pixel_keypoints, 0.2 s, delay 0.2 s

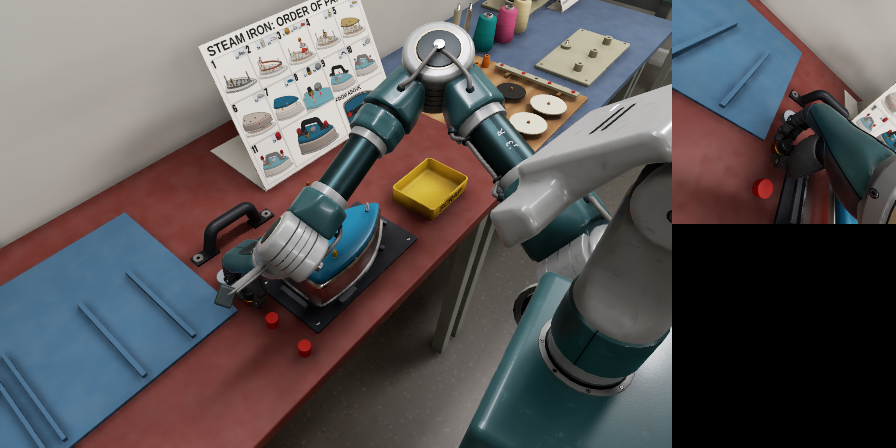R -143 119 836, 0 69 73, -73 -50 47, 15, tips 15 30 124, 24 60 125, 7 59 126, -10 42 56, -22 42 51. Base. Camera 707, 0 -69 -72

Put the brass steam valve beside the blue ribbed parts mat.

R405538505419612509410602500t501508498i499496499m500496498r500500501l501499501
